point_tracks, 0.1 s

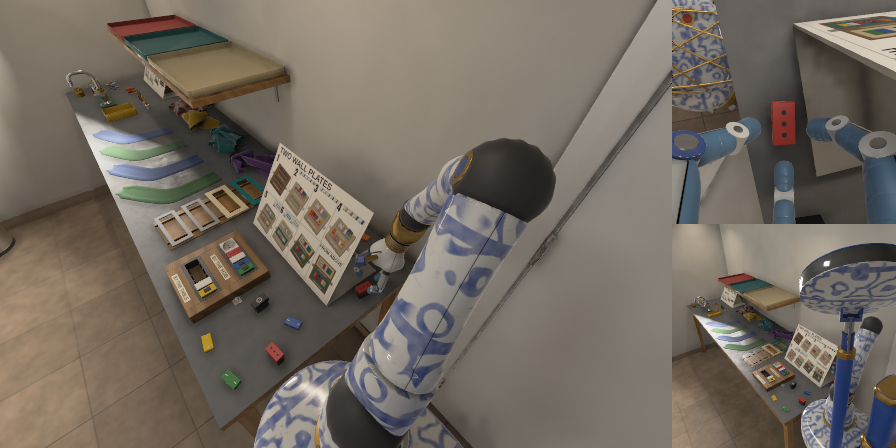R 93 151 808, -33 69 65, -1 -69 72, 43, tips 0 -31 147, 26 15 146, -23 14 146. Base. Head -39 45. Camera 744, 0 -71 -70
0: (389.1, 250.9, 0.730)
1: (370.4, 288.3, 0.785)
2: (368.2, 269.3, 0.831)
3: (0.000, -0.031, 0.147)
4: (0.026, 0.015, 0.146)
5: (-0.023, 0.014, 0.146)
base: (0.000, 0.000, 0.000)
head: (-0.677, 0.782)

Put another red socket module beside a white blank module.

0: (384.2, 250.0, 0.735)
1: (368.6, 287.9, 0.791)
2: (366.5, 269.2, 0.837)
3: (0.000, -0.030, 0.147)
4: (0.026, 0.016, 0.147)
